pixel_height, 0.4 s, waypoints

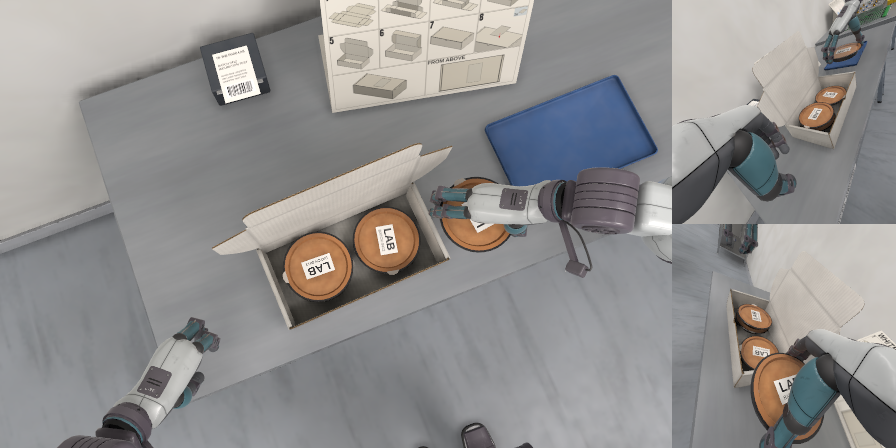R 262 929 178, -2 100 2, -96 -3 28, 119, tips 22 -17 149, 30 136 150, 6 135 151. L -224 885 -73, 10 99 4, -27 7 -96, 37, tips 21 -29 153, 30 -87 155, 6 -87 154. Base. Camera 1079, 0 98 18, 100 0 0

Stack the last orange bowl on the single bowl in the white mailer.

R415234147500500501498t498511502i499481505m501496500 L201360193501500500501t500500500 B500500500
